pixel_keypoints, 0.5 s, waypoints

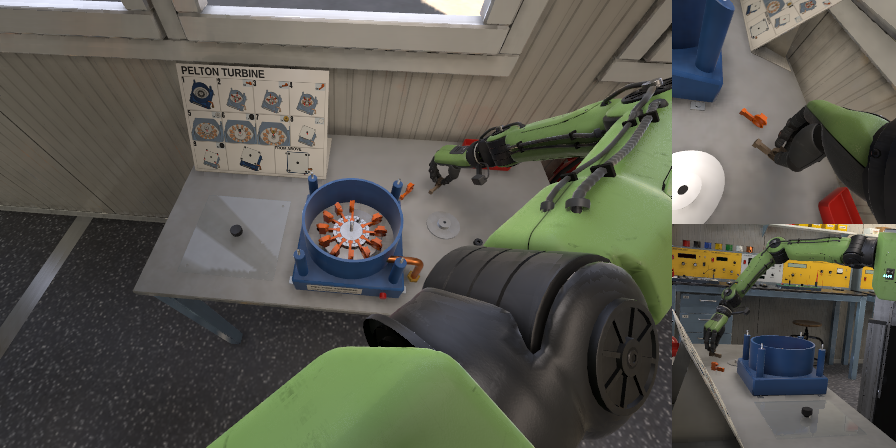R 298 -128 819, 9 45 89, -71 -60 38, 6, tips 15 37 124, 24 58 125, 6 58 125, -10 42 56. Base. Head -37 57. Camera 689, 0 -54 -84

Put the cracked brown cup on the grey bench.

R609404546601446542596441538t502518494i498491496m500492496r500500500 B500500500
